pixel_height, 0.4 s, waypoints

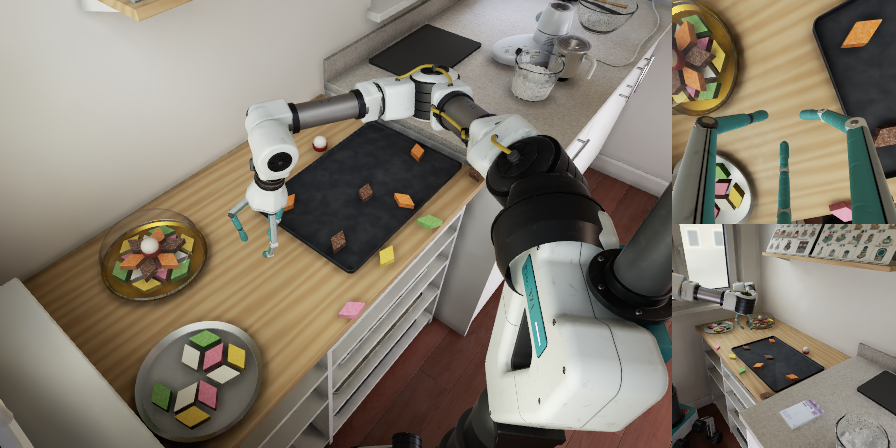R -173 831 696, -21 98 6, 97 21 -7, 56, tips 0 -34 200, 30 17 200, -29 18 200. Base. Camera 915, 0 74 67, 100 0 0

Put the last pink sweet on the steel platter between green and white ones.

R277250082504441495501t500500500i500500500m500500500 B500500500
